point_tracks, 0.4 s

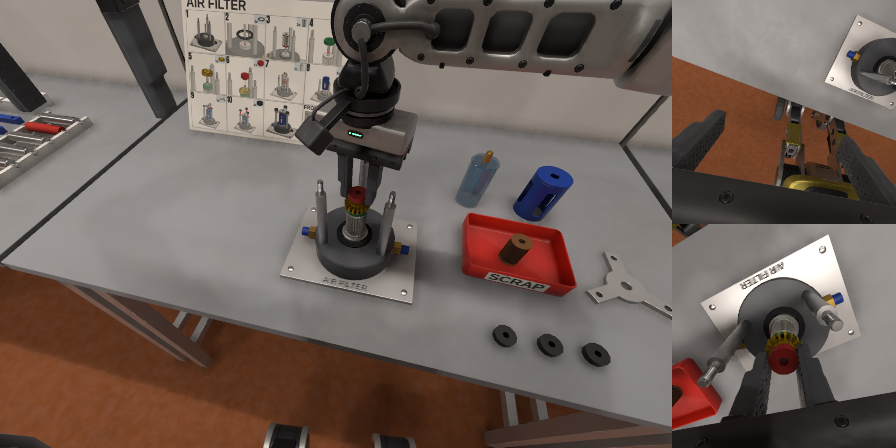R 32 -47 408, 0 64 77, -90 -33 28, 27. L -204 -106 236, 0 64 77, 100 7 -6, 110. Base. Head 5 50. Camera 426, 0 -64 -77
0: (363.7, 111.3, 0.316)
1: (372.8, 195.2, 0.401)
2: (342.5, 185.3, 0.414)
10: (-66.5, -138.3, 0.144)
11: (165.2, 98.4, 0.233)
12: (16.8, 92.1, 0.240)
base: (0.000, 0.000, 0.000)
head: (0.086, 0.873)

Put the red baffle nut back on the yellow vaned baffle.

0: (363.7, 111.8, 0.315)
1: (365.6, 200.1, 0.395)
2: (349.9, 181.9, 0.419)
10: (-67.8, -139.4, 0.144)
11: (164.9, 98.1, 0.232)
12: (16.2, 91.8, 0.239)
head: (0.086, 0.871)
